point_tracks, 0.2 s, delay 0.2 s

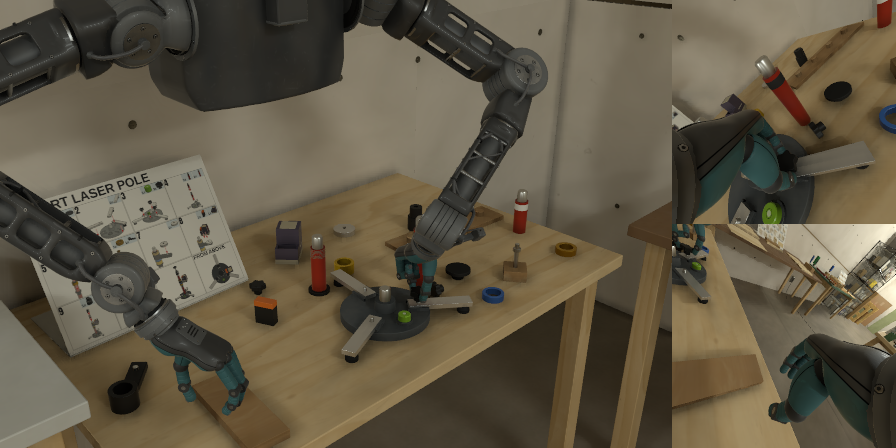R -185 255 1076, 2 91 42, 99 5 -15, 48, tips 15 15 124, 21 78 126, 4 78 125, -12 79 121. L 166 136 1471, 2 91 42, 38 38 -84, 16, tips 15 -25 124, 15 -67 125, 7 -45 63, -10 -43 56. Base. Camera 805, -2 -91 -42
0: (202.2, 325.9, 1.026)
1: (188.4, 392.4, 1.082)
2: (232.4, 396.2, 1.071)
3: (0.015, 0.015, 0.124)
4: (0.021, 0.078, 0.126)
5: (0.004, 0.078, 0.125)
6: (-0.012, 0.079, 0.121)
10: (418.5, 236.7, 1.420)
11: (421.2, 293.9, 1.456)
12: (412.8, 285.9, 1.486)
13: (0.015, -0.025, 0.124)
14: (0.015, -0.067, 0.125)
15: (0.007, -0.045, 0.063)
16: (-0.010, -0.043, 0.056)
base: (0.000, 0.000, 0.000)

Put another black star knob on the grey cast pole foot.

0: (202.2, 325.9, 1.026)
1: (188.6, 392.4, 1.082)
2: (232.4, 396.1, 1.071)
6: (-0.012, 0.078, 0.121)
10: (418.1, 238.6, 1.422)
11: (419.0, 294.0, 1.463)
12: (414.2, 289.3, 1.481)
13: (0.016, -0.040, 0.121)
14: (0.017, -0.054, 0.121)
